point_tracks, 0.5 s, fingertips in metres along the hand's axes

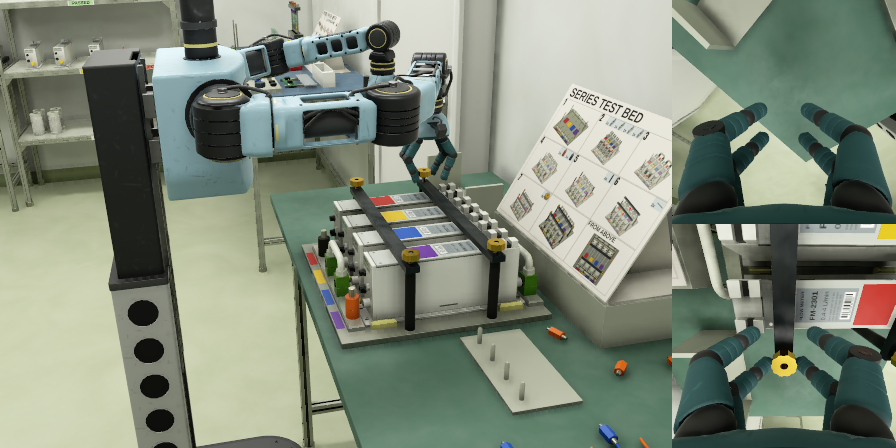R 195 -111 1491, 3 92 38, -98 11 -19, 47, tips 19 -32 131, 19 31 131, -19 20 130, -19 -20 130. L 114 -241 1724, 2 91 41, -50 36 -79, 33, tips 19 25 131, 19 -25 131, -19 -25 132, -19 25 131. Base. Camera 645, -3 -92 -39
0: (427.3, 116.7, 1.445)
1: (440.6, 170.1, 1.498)
2: (411.2, 173.0, 1.485)
3 thumb: (0.019, -0.032, 0.131)
4 index: (0.019, 0.031, 0.131)
5 middle: (-0.019, 0.020, 0.130)
6 ring: (-0.019, -0.020, 0.130)
10: (381.5, 77.7, 1.675)
11: (376.2, 128.6, 1.703)
12: (385.8, 123.3, 1.745)
13 thumb: (0.019, 0.025, 0.131)
14 index: (0.019, -0.025, 0.131)
15 middle: (-0.019, -0.025, 0.132)
16 ring: (-0.019, 0.025, 0.131)
base: (0.000, 0.000, 0.000)

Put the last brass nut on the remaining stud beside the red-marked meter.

0: (427.1, 121.0, 1.449)
1: (440.4, 174.0, 1.501)
2: (411.2, 177.0, 1.489)
5 middle: (-0.019, 0.003, 0.125)
6 ring: (-0.019, -0.003, 0.124)
10: (381.6, 77.7, 1.675)
11: (376.2, 128.7, 1.703)
12: (385.9, 123.3, 1.745)
16 ring: (-0.019, 0.024, 0.131)
